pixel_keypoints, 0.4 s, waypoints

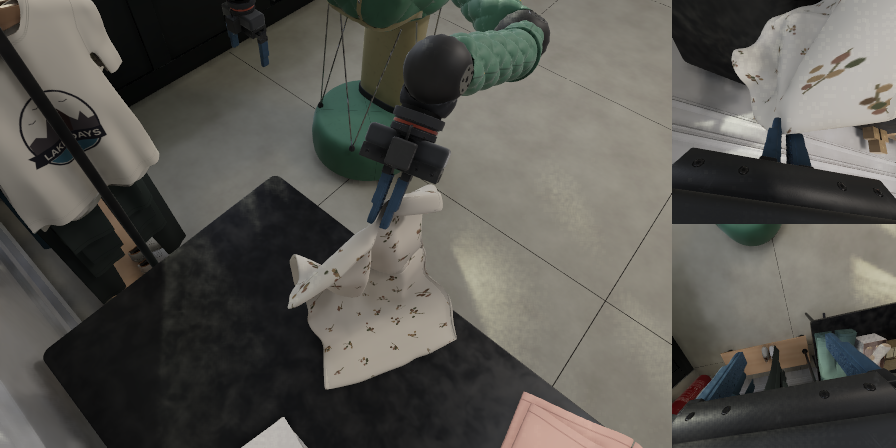R -232 -464 1186, -2 55 84, 74 57 -36, 110. L 63 -9 624, -33 91 25, 89 39 -23, 8. Camera 1680, 2 -55 -84

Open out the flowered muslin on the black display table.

R406178500398227500430258500 L573355479552485479536476477
